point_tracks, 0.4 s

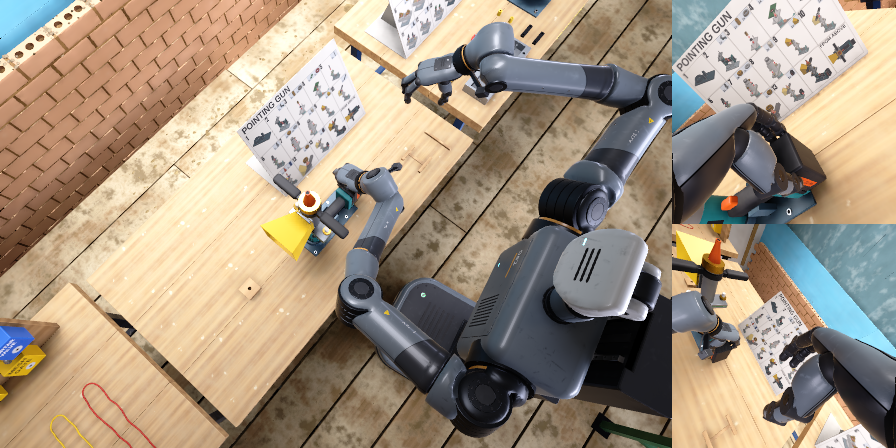R 225 -318 1045, 0 29 96, -98 -18 6, 66, tips 17 6 124, 27 88 125, 6 89 124, -13 40 67. L 49 -124 1297, 1 31 95, 75 63 -21, 51, tips 17 -11 124, 26 -79 124, 6 -79 124, -14 -43 56. Base. Camera 1302, 0 -29 -96
0: (435.0, 66.1, 0.930)
1: (441.0, 100.0, 1.042)
2: (407.2, 94.5, 1.047)
3: (0.017, 0.006, 0.124)
4: (0.027, 0.088, 0.125)
5: (0.006, 0.089, 0.124)
6: (-0.013, 0.040, 0.067)
10: (351.7, 166.7, 1.182)
11: (359.2, 190.3, 1.289)
12: (341.9, 176.5, 1.304)
13: (0.017, -0.011, 0.124)
14: (0.026, -0.079, 0.124)
15: (0.006, -0.079, 0.124)
16: (-0.014, -0.043, 0.056)
base: (0.000, 0.000, 0.000)

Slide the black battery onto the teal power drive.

0: (434.8, 66.1, 0.930)
1: (441.0, 99.9, 1.043)
2: (407.0, 94.5, 1.048)
3: (0.017, 0.005, 0.124)
5: (0.006, 0.088, 0.124)
10: (352.0, 166.6, 1.179)
11: (357.7, 188.8, 1.288)
12: (344.0, 177.8, 1.300)
13: (0.021, -0.052, 0.113)
14: (0.024, -0.059, 0.120)
15: (0.006, -0.057, 0.117)
16: (-0.013, -0.043, 0.056)
